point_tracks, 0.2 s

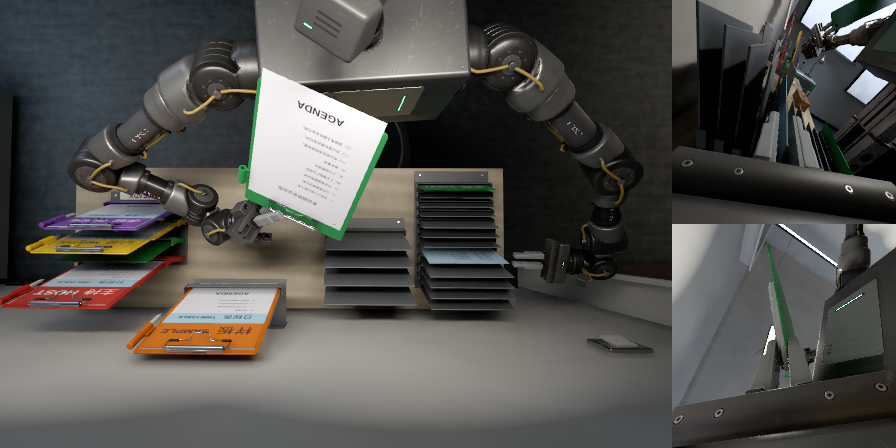R -120 -25 918, 76 -16 -63, 35 -72 60, 12. L 487 96 1155, -100 -2 7, 0 -96 -29, 14. Base. Camera 2106, -1 -4 -100
0: (243.3, 220.2, 0.993)
1: (275.5, 216.5, 0.908)
2: (281.8, 205.9, 0.927)
10: (563.3, 260.2, 1.147)
11: (517.8, 253.0, 1.150)
12: (516.2, 264.9, 1.160)
base: (0.000, 0.000, 0.000)

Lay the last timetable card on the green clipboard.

0: (243.3, 219.8, 0.993)
1: (276.4, 214.3, 0.911)
2: (280.5, 207.5, 0.923)
10: (560.0, 258.9, 1.163)
11: (514.7, 251.6, 1.168)
12: (513.5, 263.6, 1.176)
